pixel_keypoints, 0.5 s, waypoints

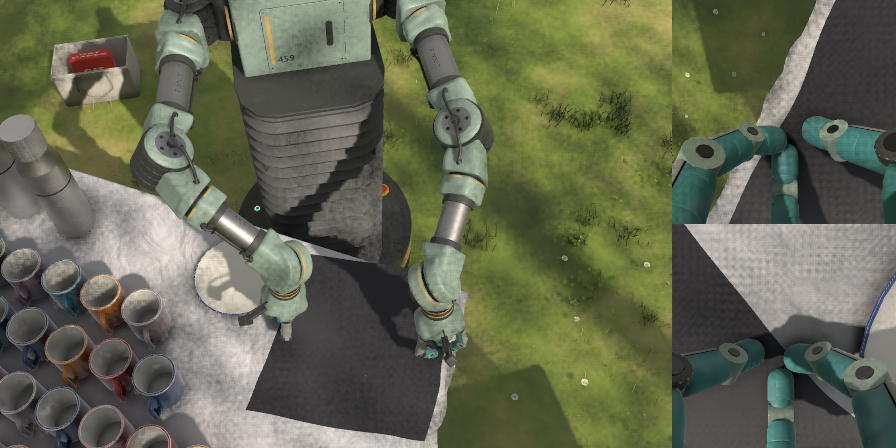R -108 194 1398, -8 52 85, -14 -85 50, 13, tips 0 -23 145, 10 3 146, -9 3 146. L 209 239 1350, 17 60 78, -77 58 -26, 9, tips 0 22 145, 6 -3 144, -7 -3 144. Camera 1278, -5 -56 -83

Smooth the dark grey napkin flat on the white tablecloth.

R451604501451655500448629502t500524488i466484473m533484474 L598635503598683504605674503t500499502i496502502m504502502
